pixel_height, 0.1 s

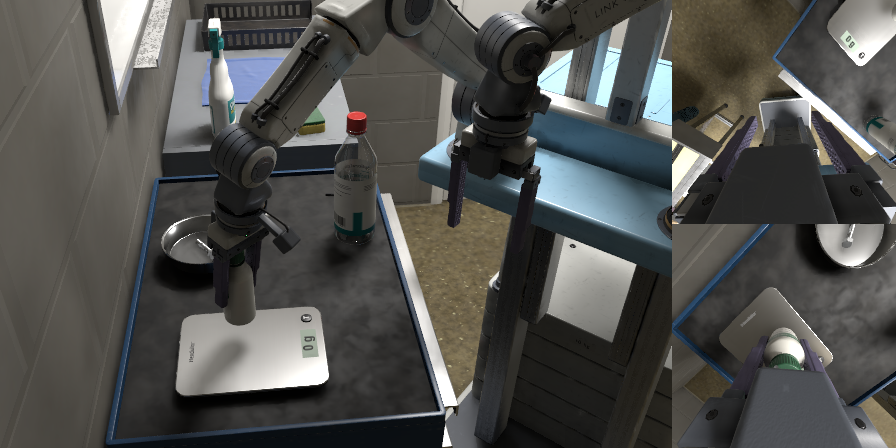R -146 678 802, -13 98 12, 65 0 76, 45. L 193 532 747, 0 100 0, -78 0 62, 80. Camera 786, 0 57 82, 100 0 0

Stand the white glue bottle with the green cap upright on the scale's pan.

R233310086500500500490 L484229254
